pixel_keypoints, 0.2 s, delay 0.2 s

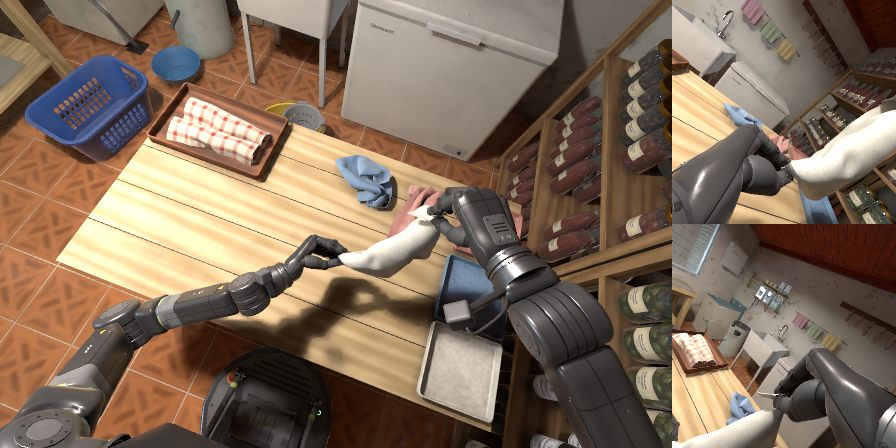R 158 -18 509, -27 -12 96, -10 -98 -15, 0, tips 14 36 125, 20 49 125, 4 49 126, -13 47 122, -28 49 110. L 23 74 726, 98 15 15, -9 92 -37, 0, tips 14 -40 125, 17 -52 126, 4 -48 126, -13 -47 122, -27 -49 109. Base. Camera 858, 9 -38 -92

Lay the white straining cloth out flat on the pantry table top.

R662510581606512559605494562t504526489i500487494m501492496r500500500l500500500 L441503431493534464494521462t504476490i502515494m501507497r500499500l500500500 B500500500
